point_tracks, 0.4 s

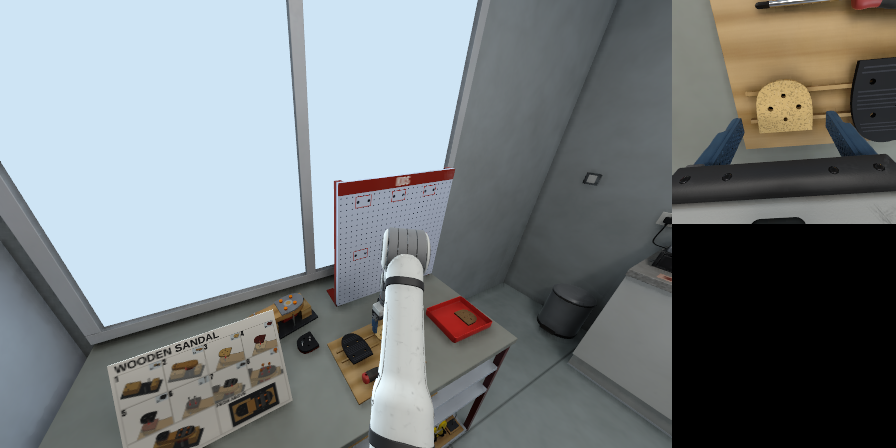R 201 412 928, 0 90 44, -89 21 -41, 93. Base. Camera 843, 0 -90 -43
0: (386.8, 301.8, 0.875)
1: (394.8, 318.4, 0.951)
2: (372.8, 329.1, 0.905)
base: (0.000, 0.000, 0.000)

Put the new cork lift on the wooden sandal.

0: (386.6, 303.9, 0.882)
1: (394.4, 320.3, 0.957)
2: (372.5, 331.0, 0.911)
